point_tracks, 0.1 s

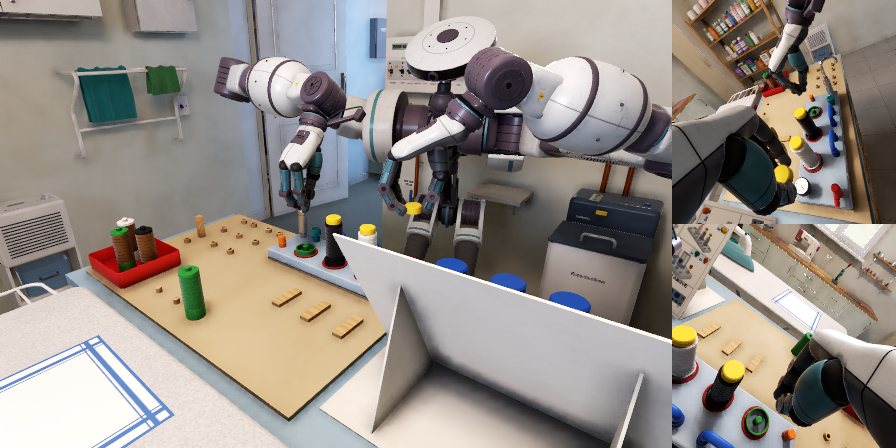R -72 -47 935, 2 93 38, -57 32 -75, 0, tips 20 52 152, 29 64 155, 7 61 153. L 146 -38 774, 2 92 39, 98 5 -18, 23, tips 21 -37 153, 29 -80 154, 6 -81 154. Base. Camera 479, -2 -92 -38
0: (300.1, 149.4, 0.890)
1: (305.7, 200.9, 0.943)
2: (300.1, 203.4, 0.928)
3: (0.020, 0.052, 0.152)
4: (0.029, 0.064, 0.155)
5: (0.007, 0.061, 0.153)
10: (417.0, 138.2, 0.727)
11: (425.2, 203.0, 0.770)
12: (401.8, 202.0, 0.777)
13: (0.021, -0.037, 0.153)
14: (0.029, -0.080, 0.154)
15: (0.006, -0.081, 0.154)
base: (0.000, 0.000, 0.000)

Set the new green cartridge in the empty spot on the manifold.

0: (301.1, 153.4, 0.893)
1: (306.7, 204.5, 0.947)
2: (301.2, 207.1, 0.932)
3: (0.024, 0.074, 0.143)
4: (0.029, 0.047, 0.148)
5: (0.007, 0.056, 0.150)
10: (417.0, 138.4, 0.727)
11: (421.1, 203.1, 0.771)
12: (405.8, 202.5, 0.776)
13: (0.021, -0.048, 0.151)
14: (0.029, -0.074, 0.152)
15: (0.006, -0.076, 0.152)
